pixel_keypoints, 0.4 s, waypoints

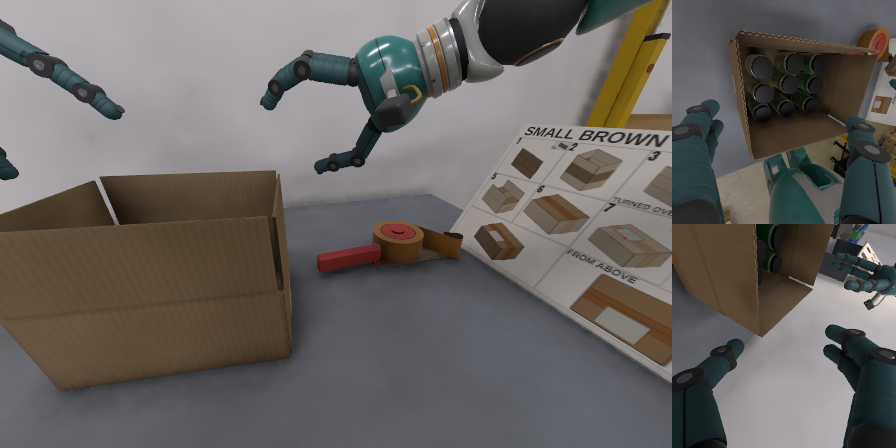R -42 -114 296, -86 26 43, -49 -62 -61, 85, tips 0 -52 146, 12 51 147, -12 51 147. L -310 -93 251, 42 79 45, 90 -44 -5, 126, tips 0 76 146, 12 -74 146, -12 -74 146. Base. Head 0 26. Camera 1072, 0 -90 -44

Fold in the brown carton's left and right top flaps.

R559315582488416550447354468t500500500i500500500m500500500 L108180513t500500499i500500500m500500500 B500500500 E502499
